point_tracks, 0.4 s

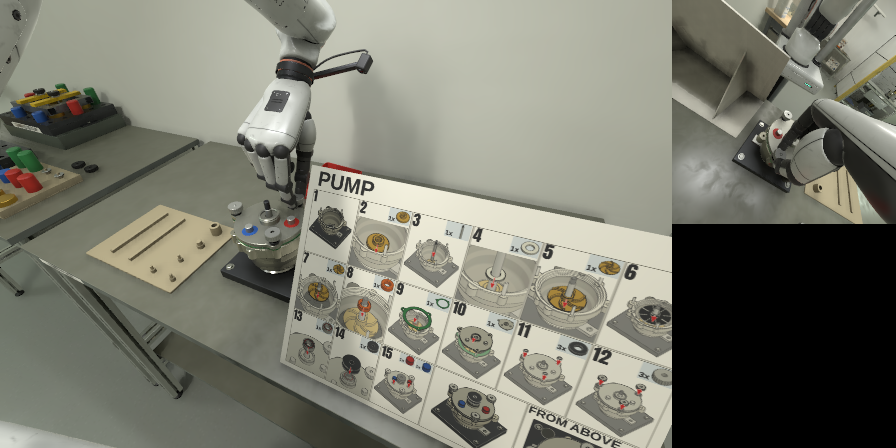R -75 -55 579, 5 78 63, -42 58 -69, 4, tips 20 49 176, 23 84 178, 9 64 89, -15 62 79, -31 59 72. Camera 1321, -5 -77 -63
0: (285.2, 132.1, 0.504)
1: (298.0, 190.4, 0.587)
2: (291.5, 196.9, 0.571)
3: (0.020, 0.049, 0.176)
4: (0.023, 0.084, 0.178)
5: (0.009, 0.064, 0.089)
6: (-0.015, 0.062, 0.079)
7: (-0.031, 0.059, 0.072)

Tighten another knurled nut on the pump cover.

0: (286.2, 133.3, 0.505)
1: (298.5, 191.6, 0.588)
2: (293.1, 197.2, 0.574)
5: (0.009, 0.064, 0.090)
6: (-0.015, 0.062, 0.080)
7: (-0.031, 0.059, 0.073)
